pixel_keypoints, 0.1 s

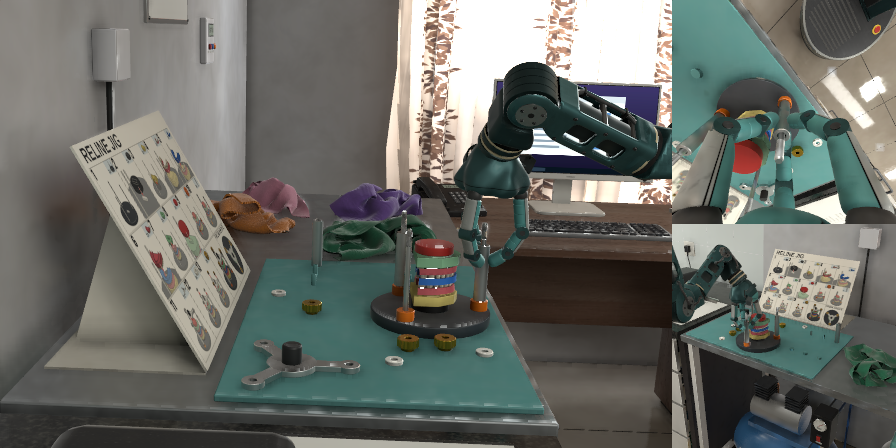R 204 45 1151, -6 96 27, 32 27 -91, 11, tips 0 -15 151, 11 7 150, -11 6 150. Base. Camera 400, 3 -97 -23

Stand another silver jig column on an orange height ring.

R655420500641543498650552502t500499500i501500500m499500500 B500500500
